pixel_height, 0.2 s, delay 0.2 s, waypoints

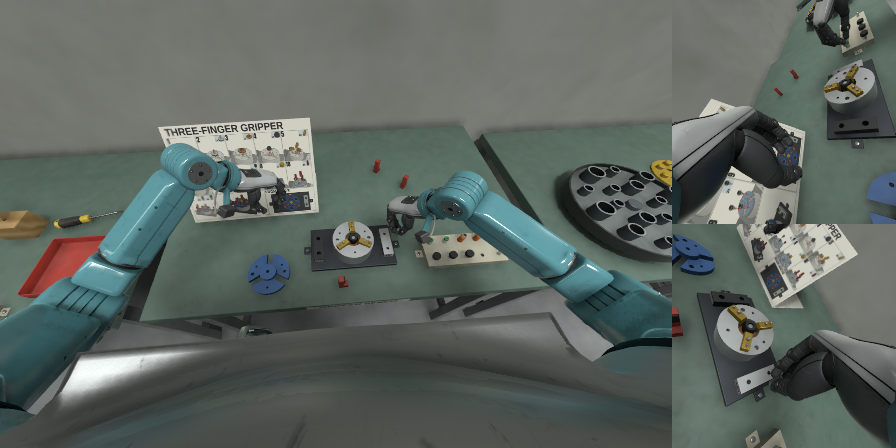R 171 524 309, 11 99 -11, -58 15 80, 1, tips 15 39 125, 24 54 126, 6 56 125. L -173 477 358, 0 100 0, -71 0 -70, 30, tips 15 -24 124, 24 -69 126, 6 -69 126. Base. Camera 650, 0 85 53, 100 0 0

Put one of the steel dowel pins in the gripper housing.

R371228111495484500499t501505499i500497499m500497500 L270203174499499500499t500500500m500500500 B500501500
